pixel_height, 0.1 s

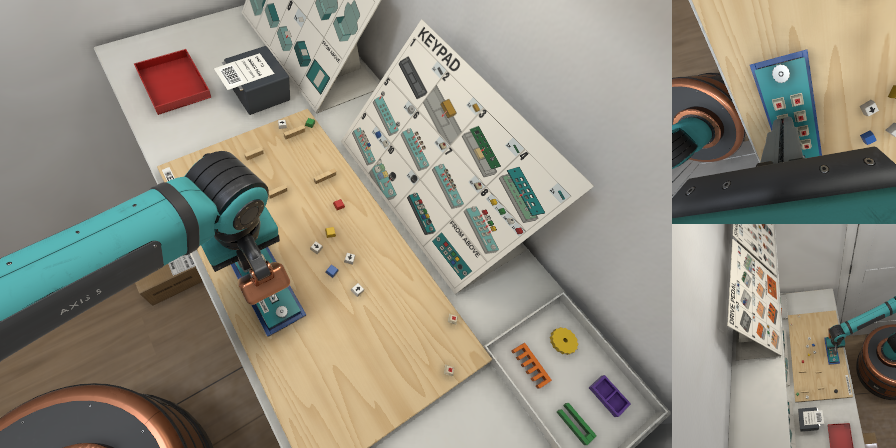R -109 658 278, 0 100 0, 86 0 51, 3. Camera 721, 6 87 48, 100 -7 0

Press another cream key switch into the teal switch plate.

R247261064500500500498
